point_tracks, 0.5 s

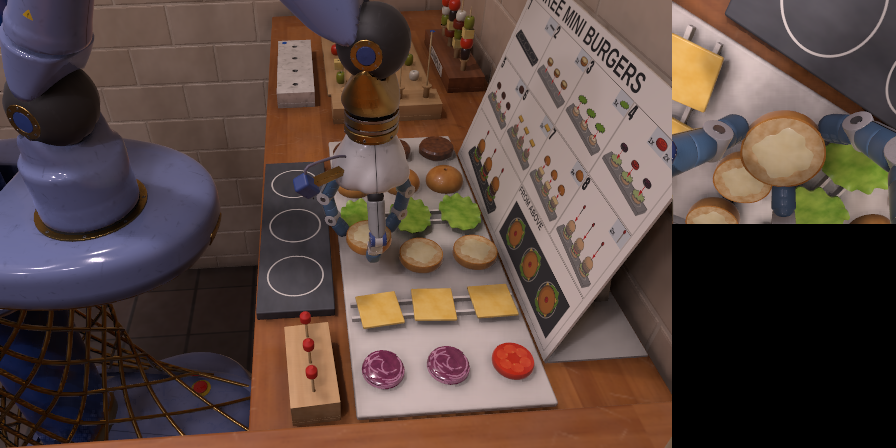R 42 12 717, 2 76 65, -11 -64 76, 54, tips 0 -35 146, 30 17 146, -30 17 146. Base. Camera 1435, -2 -76 -65
0: (369.6, 152.7, 0.640)
1: (372.5, 251.8, 0.689)
2: (363.5, 214.0, 0.745)
3: (0.000, -0.035, 0.146)
4: (0.030, 0.017, 0.146)
5: (-0.030, 0.017, 0.146)
base: (0.000, 0.000, 0.000)

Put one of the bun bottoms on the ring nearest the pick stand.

0: (354.2, 156.7, 0.637)
1: (357.1, 251.8, 0.693)
2: (350.8, 221.1, 0.737)
3: (0.000, -0.033, 0.146)
4: (0.025, 0.015, 0.145)
5: (-0.025, 0.014, 0.145)
